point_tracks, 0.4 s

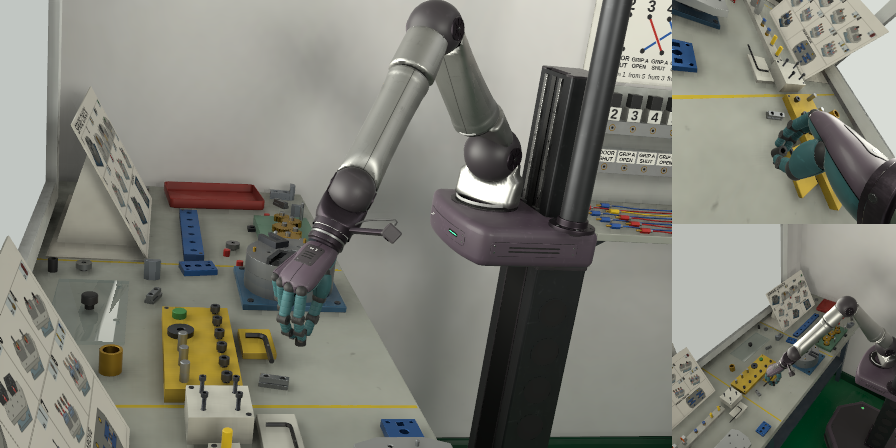R -52 167 1386, -12 95 30, -59 18 -79, 11, tips 15 34 124, 24 60 125, 6 61 125, -10 41 57, -22 41 52. Base. Camera 631, 11 -95 -30
0: (309.8, 257.6, 1.351)
1: (307.6, 326.5, 1.399)
2: (295.6, 331.8, 1.374)
3: (0.015, 0.034, 0.124)
4: (0.024, 0.060, 0.125)
5: (0.006, 0.061, 0.125)
6: (-0.010, 0.041, 0.057)
7: (-0.022, 0.041, 0.052)
base: (0.000, 0.000, 0.000)

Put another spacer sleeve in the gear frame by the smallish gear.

0: (315.7, 211.7, 1.394)
1: (311.5, 280.7, 1.438)
2: (304.0, 283.5, 1.422)
3: (0.015, 0.044, 0.121)
4: (0.023, 0.056, 0.124)
5: (0.006, 0.055, 0.123)
6: (-0.010, 0.043, 0.056)
7: (-0.022, 0.042, 0.051)
